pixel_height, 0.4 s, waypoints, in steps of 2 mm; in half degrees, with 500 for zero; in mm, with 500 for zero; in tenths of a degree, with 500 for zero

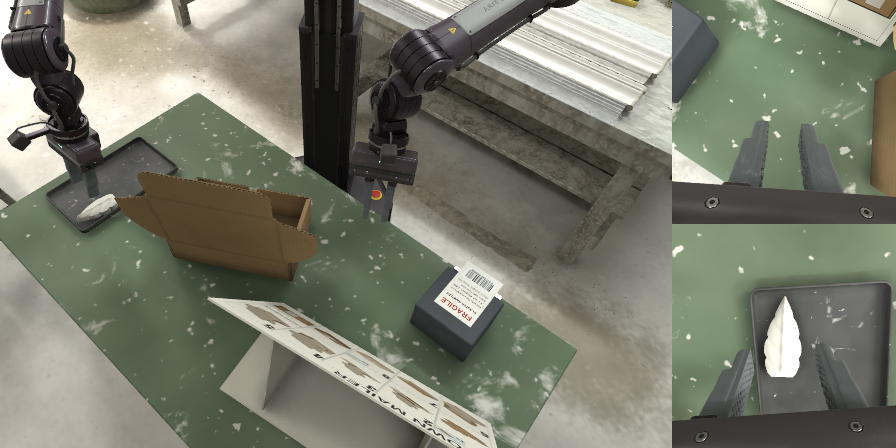R -490 782 670, -12 98 -15, -77 0 63, 49. L 91 719 558, -9 90 -43, -98 0 21, 24. Base. Camera 1690, 2 80 59, 100 -3 0

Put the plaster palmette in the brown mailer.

R079202432500511501490 L375212486 B500500500
